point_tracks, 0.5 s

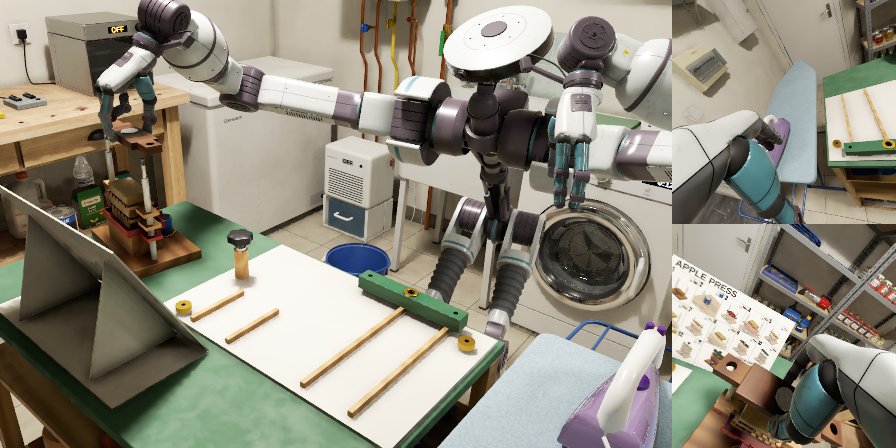R -436 -197 1261, -2 90 44, -76 27 -59, 34, tips 21 21 153, 22 93 155, 9 56 78. L 401 -72 1075, -3 90 44, 18 -43 88, 119, tips 21 14 152, 30 -130 154, 6 -130 154. Camera 684, 3 -90 -44
0: (120.4, 72.1, 1.208)
1: (140.4, 127.3, 1.277)
2: (115.8, 131.9, 1.246)
3: (0.021, 0.021, 0.153)
4: (0.022, 0.093, 0.155)
5: (0.009, 0.056, 0.078)
10: (571.6, 117.7, 1.021)
11: (552.5, 169.1, 1.136)
12: (564.5, 198.1, 1.013)
13: (0.021, 0.014, 0.152)
14: (0.030, -0.130, 0.154)
15: (0.006, -0.130, 0.154)

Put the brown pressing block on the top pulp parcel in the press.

0: (112.6, 73.6, 1.220)
1: (128.9, 128.8, 1.285)
2: (111.2, 131.9, 1.262)
3: (0.022, 0.039, 0.151)
4: (0.024, 0.075, 0.151)
10: (572.0, 117.6, 1.021)
11: (552.9, 169.1, 1.136)
12: (564.9, 198.0, 1.013)
